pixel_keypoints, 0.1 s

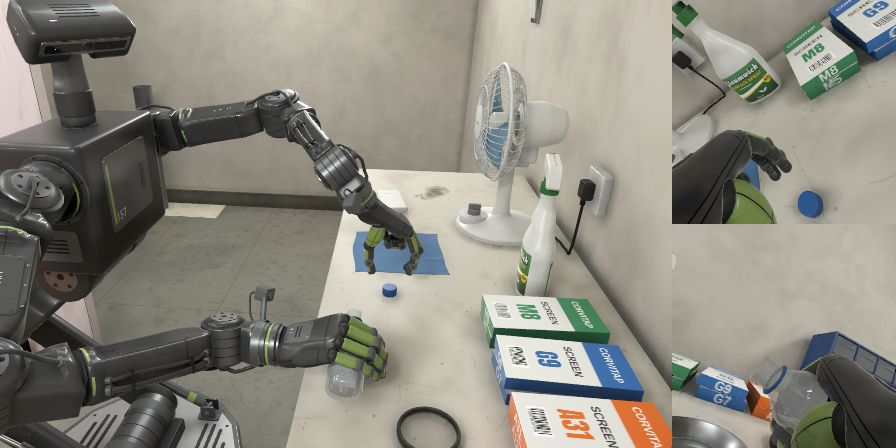R 58 197 730, 82 52 22, 55 -61 -57, 0, tips 17 42 119, 21 55 122, 4 55 122, -12 59 122, -27 65 109. L 105 83 976, -1 91 41, -100 2 -6, 55, tips 15 -12 125, 24 -82 125, 6 -81 126, -10 -40 66, -21 -39 59. Camera 540, 1 -91 -42

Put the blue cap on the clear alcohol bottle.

R470641496535704501543694500t502521491i499489496m500500500r500500500l500498500 L556477500535564500571562500t500500499i500500500m500500500r501500500l500500500
